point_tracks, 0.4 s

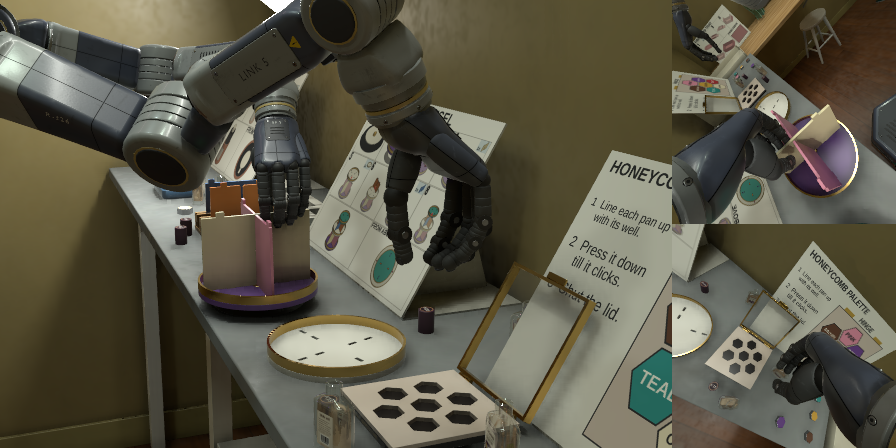R 78 25 802, -16 97 19, 91 7 40, 15, tips 15 32 124, 21 62 126, 4 62 125, -13 63 121, -28 65 109. L -95 -12 1236, -2 95 30, -15 -30 94, 16, tips 15 -31 124, 21 -62 125, 4 -62 125, -13 -63 122, -27 -65 109. Base. Camera 431, 0 -97 -25
0: (444.0, 121.3, 0.779)
1: (402.8, 248.7, 0.795)
2: (436.3, 251.0, 0.809)
3: (0.015, 0.032, 0.124)
4: (0.021, 0.062, 0.126)
5: (0.004, 0.062, 0.125)
6: (-0.013, 0.063, 0.121)
7: (-0.028, 0.065, 0.109)
10: (267.5, 131.5, 1.200)
11: (267.1, 210.9, 1.253)
12: (269.1, 218.2, 1.219)
13: (0.015, -0.031, 0.124)
14: (0.021, -0.062, 0.125)
15: (0.004, -0.062, 0.125)
16: (-0.013, -0.063, 0.122)
17: (-0.027, -0.065, 0.109)
base: (0.000, 0.000, 0.000)

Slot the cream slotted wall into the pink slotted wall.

0: (443.9, 121.4, 0.779)
1: (402.5, 248.7, 0.795)
2: (436.3, 251.1, 0.809)
4: (0.021, 0.062, 0.125)
5: (0.004, 0.063, 0.125)
6: (-0.013, 0.062, 0.121)
10: (268.7, 131.4, 1.202)
11: (268.3, 211.3, 1.253)
12: (271.2, 218.1, 1.219)
13: (0.016, -0.032, 0.125)
14: (0.022, -0.062, 0.126)
15: (0.004, -0.062, 0.126)
